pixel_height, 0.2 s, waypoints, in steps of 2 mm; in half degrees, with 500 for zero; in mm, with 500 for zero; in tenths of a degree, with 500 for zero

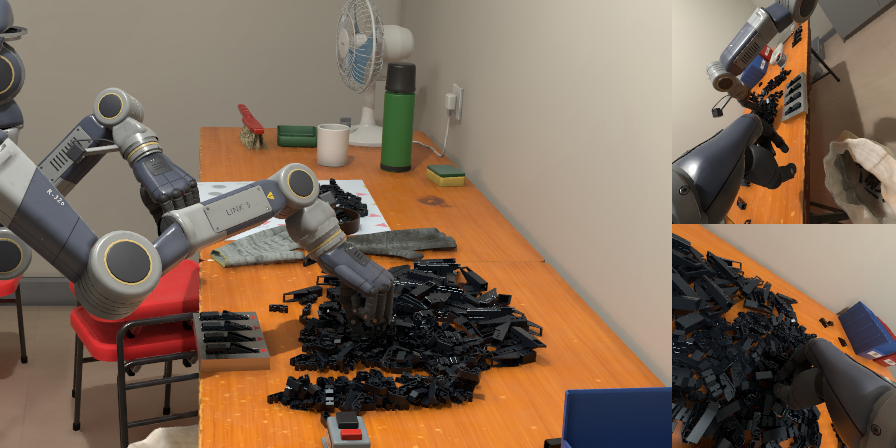R 72 599 1478, 4 100 -1, 96 -4 -27, 0, tips 15 36 124, 16 58 125, 6 44 71, -10 40 63, -21 39 56. L -239 533 1678, 26 97 2, -56 14 82, 9, tips 15 -30 125, 15 -64 126, 6 -44 74, -10 -40 66, -21 -39 60. Base. Camera 1377, 1 28 96, 100 -4 0

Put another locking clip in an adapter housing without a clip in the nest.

R367323395500500500500t501505499i500497499m500500498r500500499l500501499 L173238422500500500501t500499500i500500500m500501499r500500499l500499501 B500500500
